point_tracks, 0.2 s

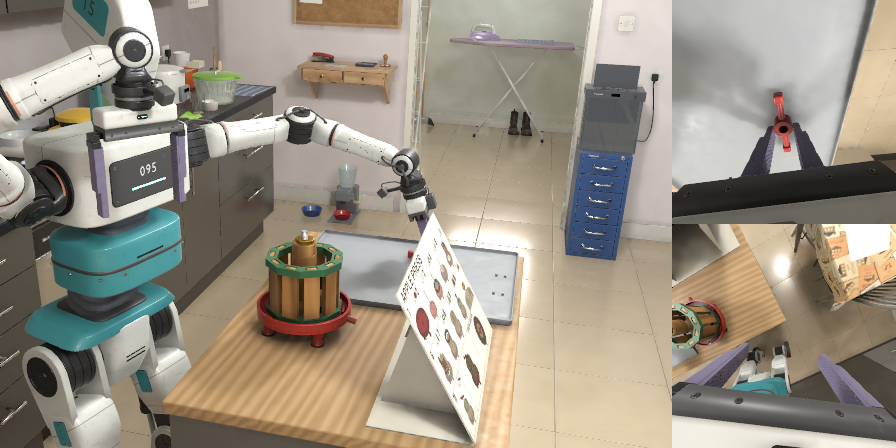R -332 -38 1267, -2 94 35, -77 21 -60, 128. L 261 75 1984, 32 91 28, 19 -35 92, 34. Base. Camera 1679, 2 -94 -35
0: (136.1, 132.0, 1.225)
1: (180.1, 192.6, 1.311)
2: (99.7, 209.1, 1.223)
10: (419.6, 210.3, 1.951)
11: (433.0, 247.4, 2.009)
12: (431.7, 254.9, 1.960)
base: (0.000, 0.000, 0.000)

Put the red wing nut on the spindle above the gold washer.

10: (419.5, 202.5, 1.943)
11: (432.9, 240.6, 1.996)
12: (431.7, 246.7, 1.956)
